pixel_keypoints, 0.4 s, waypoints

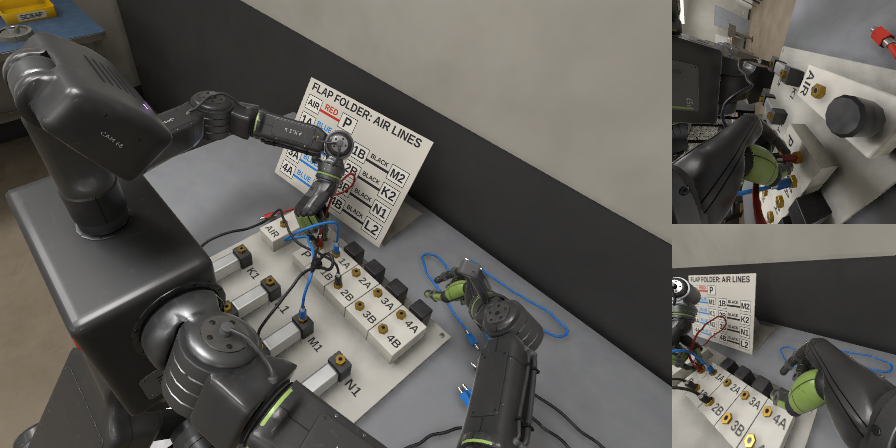R 194 122 833, -59 20 78, 59 -55 59, 14, tips 15 27 124, 15 67 125, 6 44 74, -10 40 66, -22 39 60. L -42 33 1025, 24 92 31, 85 -36 38, 1, tips 12 -35 124, 17 -56 125, 7 -45 63, -10 -43 56, -22 -42 50. Base. Camera 826, 6 -70 -71

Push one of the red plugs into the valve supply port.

R651582501594601499603582503t500500500i500499500m500500500r500500500l500500500 L469451500484520499480523502t507467485i505530484m500500500r500500500l500500500 B500500500
